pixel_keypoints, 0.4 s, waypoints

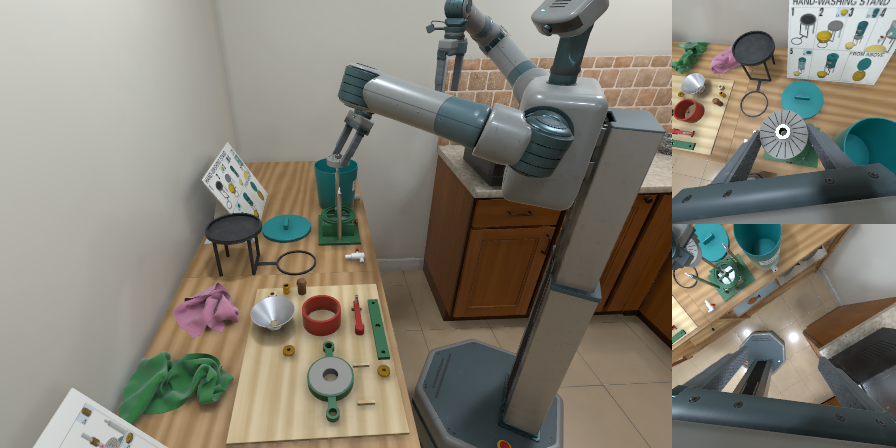R 395 -477 1305, 1 86 51, 63 -40 66, 128. L 13 -234 1307, -46 84 30, -32 -47 82, 83. Base. Camera 771, -1 -86 -51

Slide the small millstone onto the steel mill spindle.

R614245500600305499617295500 L517361513498399510507412517 B500500500
